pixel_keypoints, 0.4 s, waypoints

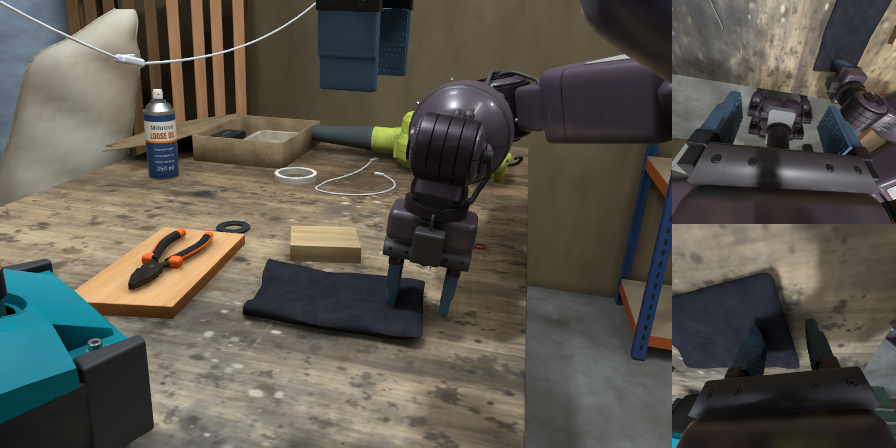R 97 81 695, -12 92 36, 96 19 -18, 50. L 24 -119 447, -2 94 35, 29 -33 90, 94. Camera 344, 2 -94 -35

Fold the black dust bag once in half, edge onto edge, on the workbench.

R599479507552612507610631507 L538081500
